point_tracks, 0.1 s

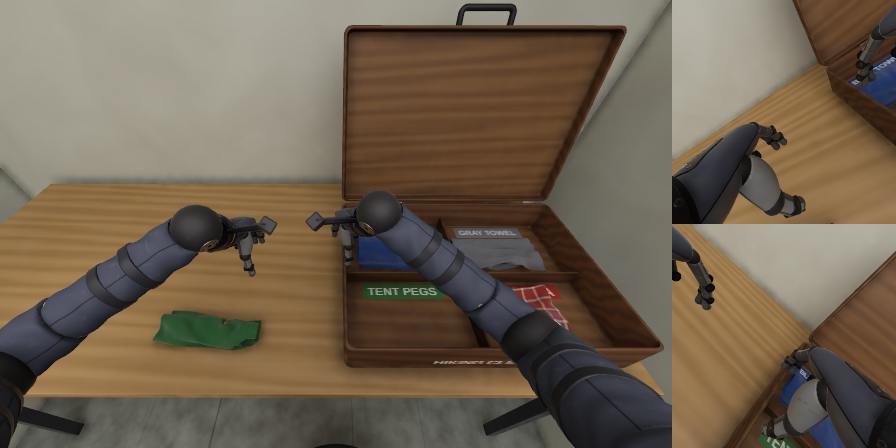R 16 52 650, -9 72 68, -22 -68 70, 78, tips 15 0 125, 24 93 125, 6 93 125, -10 40 66, -21 39 60. L -187 69 633, 9 71 70, 5 70 -71, 78, tips 15 0 124, 23 -93 125, 6 -93 125, -10 -40 66, -21 -39 59. Base. Head 0 45. Camera 686, 0 -71 -71
0: (347.6, 206.4, 0.568)
1: (346.7, 261.2, 0.616)
2: (337.1, 230.6, 0.684)
3: (0.015, 0.000, 0.125)
4: (0.024, 0.093, 0.125)
5: (0.006, 0.093, 0.125)
6: (-0.010, 0.040, 0.066)
7: (-0.021, 0.039, 0.060)
10: (236.4, 215.4, 0.548)
11: (250.3, 270.6, 0.598)
12: (257.2, 237.4, 0.668)
13: (0.015, 0.000, 0.124)
14: (0.023, -0.093, 0.125)
15: (0.006, -0.093, 0.125)
16: (-0.010, -0.040, 0.066)
17: (-0.021, -0.039, 0.059)
base: (0.000, 0.000, 0.000)
head: (-0.001, 0.787)

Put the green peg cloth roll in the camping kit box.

0: (331.9, 213.2, 0.557)
1: (331.6, 268.7, 0.604)
2: (325.1, 236.9, 0.673)
7: (-0.021, 0.039, 0.059)
10: (218.9, 219.3, 0.544)
11: (232.7, 275.2, 0.592)
12: (243.4, 241.3, 0.663)
15: (0.006, -0.094, 0.125)
16: (-0.010, -0.040, 0.067)
17: (-0.021, -0.040, 0.059)
